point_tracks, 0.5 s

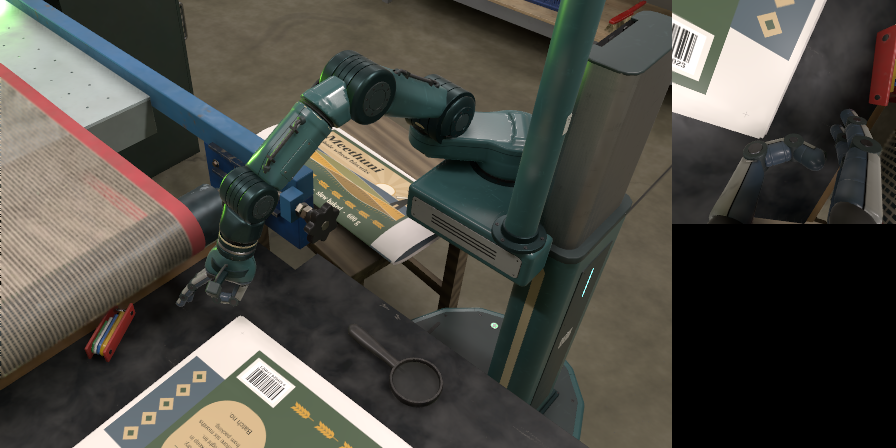R -190 139 1084, -28 80 53, -94 -33 0, 24, tips 0 21 82, 10 63 123, -10 56 125. Camera 1701, 1 -72 -69
0: (233.5, 251.2, 1.020)
1: (231.8, 312.7, 1.084)
2: (206.3, 303.8, 1.084)
3: (0.000, 0.021, 0.082)
4: (0.010, 0.063, 0.123)
5: (-0.010, 0.056, 0.125)

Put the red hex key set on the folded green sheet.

0: (224.5, 245.8, 1.007)
1: (228.8, 306.7, 1.075)
2: (202.7, 298.9, 1.077)
5: (-0.010, 0.057, 0.125)
